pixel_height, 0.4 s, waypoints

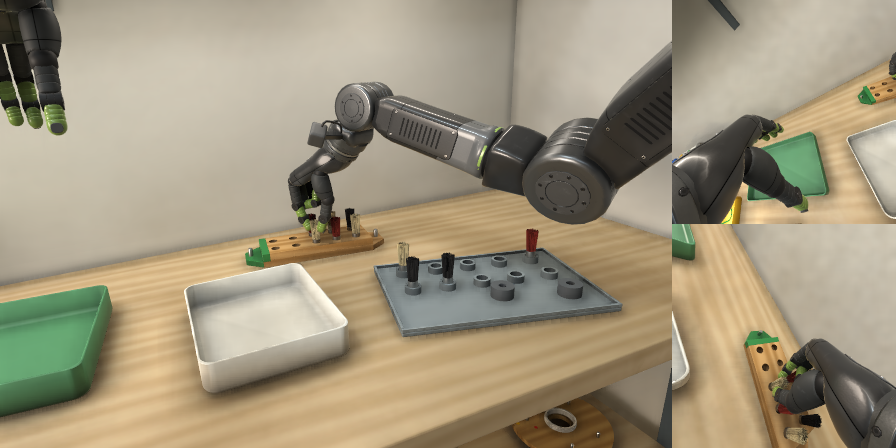R -56 264 757, 0 100 0, -83 0 55, 4, tips 15 32 124, 16 59 125, 6 44 66, -10 40 58, -21 40 53. L -279 34 460, 0 100 0, 57 0 -82, 96, tips 15 12 123, 21 -106 124, 4 -106 125, -13 -107 122, -28 -104 102. Camera 322, -2 33 94, 100 7 0

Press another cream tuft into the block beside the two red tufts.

R313221060500500500496t501510497i501491497m500501497r499501499l500501498 L049116288500500500500
